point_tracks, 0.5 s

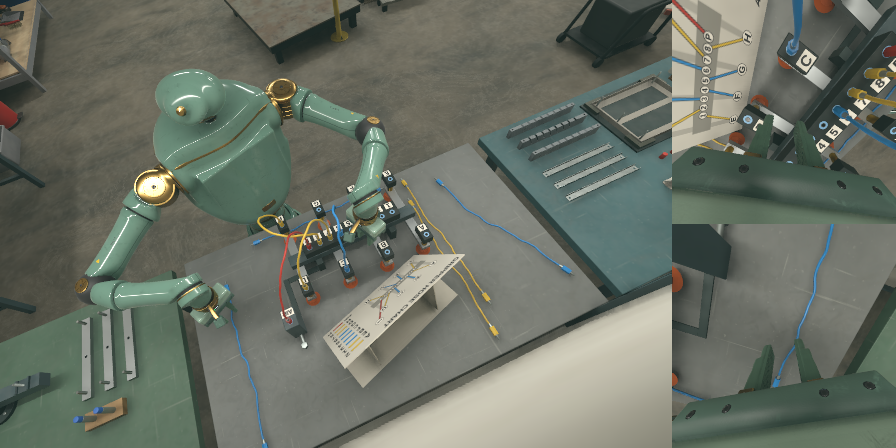R -330 279 1001, 20 53 83, -58 75 -33, 30. L 91 41 995, 8 52 85, -69 -59 43, 30. Base. Camera 1087, -13 -48 -87
0: (207.3, 300.6, 0.902)
1: (233.3, 306.7, 1.009)
2: (222.2, 320.2, 0.993)
10: (364.5, 215.4, 0.892)
11: (358.9, 231.7, 1.005)
12: (370.7, 241.4, 0.984)
base: (0.000, 0.000, 0.000)

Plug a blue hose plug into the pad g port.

0: (214.1, 289.9, 0.984)
1: (236.0, 295.2, 1.095)
2: (224.1, 305.6, 1.083)
10: (365.7, 214.7, 0.884)
11: (361.7, 229.4, 0.999)
12: (372.8, 240.1, 0.977)
